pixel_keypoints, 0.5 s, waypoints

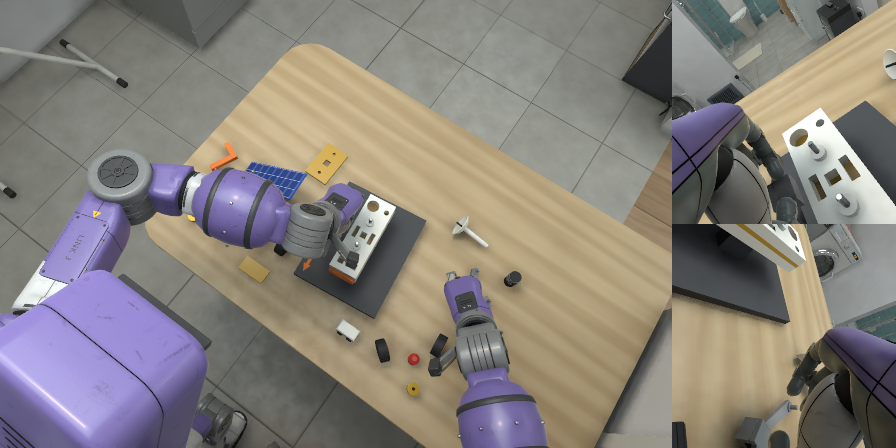R 249 154 1001, 35 23 91, -26 -91 33, 22, tips 17 21 107, 17 72 108, 6 44 74, -10 40 66. L 19 -3 1014, 0 34 94, -49 82 -29, 10, tips 17 -29 107, 18 -63 108, 7 -44 69, -10 -40 61. Base. Camera 1058, 0 -34 -94

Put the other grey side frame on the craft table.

R617608500630631501625604499t500500501i499501502m500500500r500500499 L507459499504500501508488498t500495497i501507497m500500495r500499497 B500500500
